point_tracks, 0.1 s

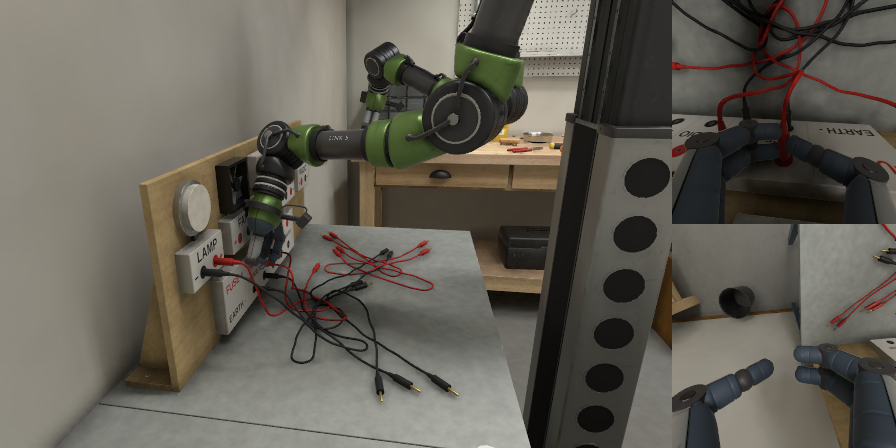R 95 -252 1331, -18 92 36, -19 32 -93, 19, tips 0 -19 129, 12 18 131, -12 18 131. L -141 83 871, -10 90 43, -26 39 -88, 3, tips 0 10 127, 12 -10 130, -12 -10 131. Base. Camera 1252, -2 -95 -33
0: (375.7, 97.4, 1.288)
1: (367.7, 137.4, 1.349)
2: (366.2, 139.3, 1.313)
3: (0.000, -0.019, 0.129)
4: (0.012, 0.018, 0.131)
5: (-0.012, 0.018, 0.131)
10: (264.9, 209.5, 0.819)
11: (260.4, 268.5, 0.860)
12: (265.1, 262.9, 0.881)
13: (0.000, 0.010, 0.127)
14: (0.012, -0.010, 0.130)
15: (-0.012, -0.010, 0.131)
base: (0.000, 0.000, 0.000)

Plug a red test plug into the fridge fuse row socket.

0: (375.1, 97.6, 1.288)
1: (367.3, 137.6, 1.350)
2: (365.7, 139.5, 1.313)
10: (259.9, 208.3, 0.821)
11: (255.4, 266.6, 0.864)
12: (259.6, 261.8, 0.881)
13: (0.000, -0.005, 0.117)
14: (0.012, 0.003, 0.122)
15: (-0.012, 0.004, 0.122)
